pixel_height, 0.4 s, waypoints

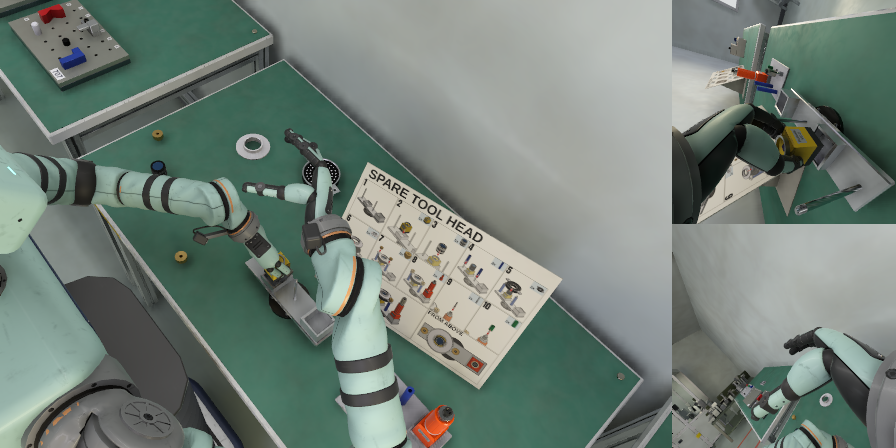R -32 562 467, -86 2 51, 50 -9 86, 81, tips 13 -10 103, 18 89 104, 3 90 105. L -27 978 541, 32 91 28, -65 0 76, 29, tips 13 -18 105, 18 -59 105, 3 -60 106. Base. Camera 1080, 8 83 55, 100 -10 0

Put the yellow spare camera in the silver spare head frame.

R270160518 L276264096500497500485t501479494i499514496m500508498 B500500500
